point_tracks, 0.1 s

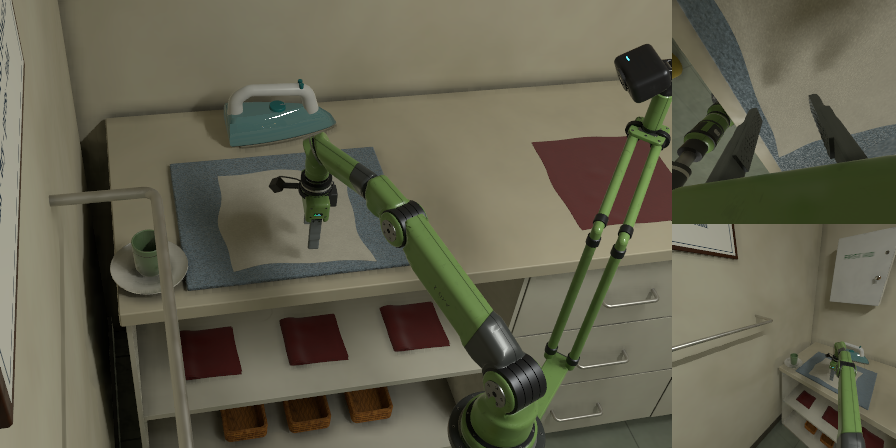R -53 20 1927, -9 70 71, -14 -72 68, 62. Camera 1417, 7 -72 -69
0: (314.1, 191.9, 1.841)
1: (312.4, 246.6, 1.899)
2: (307.8, 218.7, 1.955)

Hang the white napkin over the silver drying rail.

0: (316.6, 199.5, 1.868)
1: (315.8, 253.9, 1.923)
2: (310.1, 226.9, 1.980)
